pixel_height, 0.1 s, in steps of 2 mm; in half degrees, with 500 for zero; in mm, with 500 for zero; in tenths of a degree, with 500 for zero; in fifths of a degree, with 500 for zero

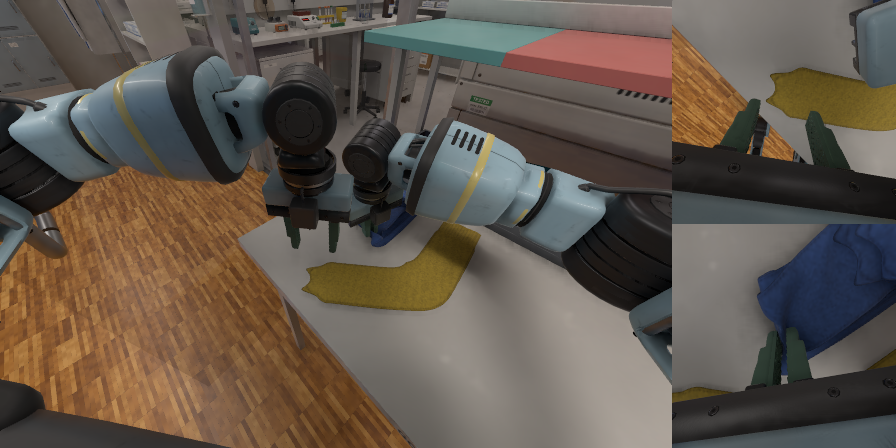R 74 385 359, 10 98 16, 90 -16 41, 8. L -35 301 252, -1 100 0, 99 1 -13, 50. Base. Head 9 46. Camera 1205, 0 72 70, 100 0 0

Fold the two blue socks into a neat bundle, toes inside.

R370228409500500500501 L313241452 B500500500 E500500
